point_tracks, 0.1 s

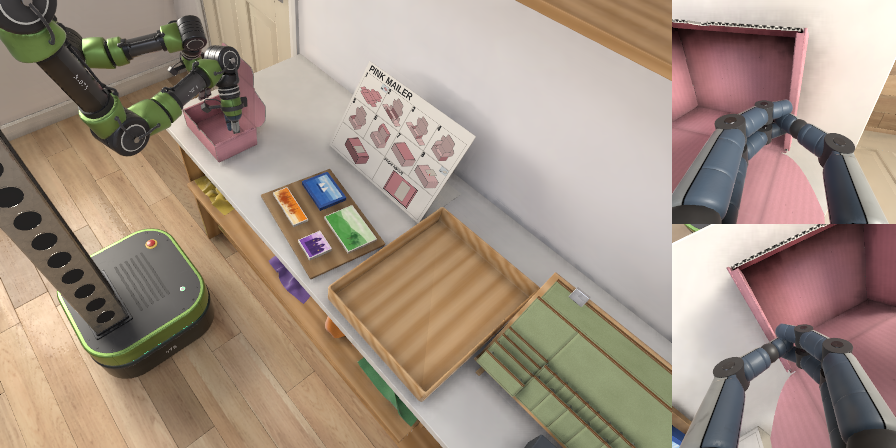R -320 -303 1448, -15 37 92, -33 -89 30, 0, tips 0 1 141, 12 0 144, -12 0 144. L -442 -429 1541, 9 72 69, -60 -51 61, 0, tips 0 -1 142, 12 -1 144, -12 -1 144. Base. Camera 1089, 4 -60 -80
0: (230.3, 102.7, 1.337)
1: (233.5, 128.6, 1.445)
2: (231.8, 123.3, 1.451)
3: (0.000, 0.001, 0.141)
4: (0.012, 0.000, 0.144)
5: (-0.012, 0.000, 0.144)
10: (191.4, 59.5, 1.459)
11: (201.0, 93.3, 1.548)
12: (203.6, 95.3, 1.535)
13: (0.000, -0.001, 0.142)
14: (0.012, -0.001, 0.144)
15: (-0.012, -0.001, 0.144)
base: (0.000, 0.000, 0.000)

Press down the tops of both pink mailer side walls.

0: (231.3, 102.7, 1.337)
1: (234.2, 130.3, 1.441)
2: (231.4, 125.4, 1.447)
3: (0.000, 0.021, 0.128)
4: (0.012, -0.017, 0.134)
5: (-0.012, -0.017, 0.134)
10: (191.4, 59.6, 1.459)
11: (201.0, 93.3, 1.547)
12: (203.6, 95.3, 1.535)
13: (0.000, -0.020, 0.128)
14: (0.012, 0.017, 0.135)
15: (-0.012, 0.017, 0.135)
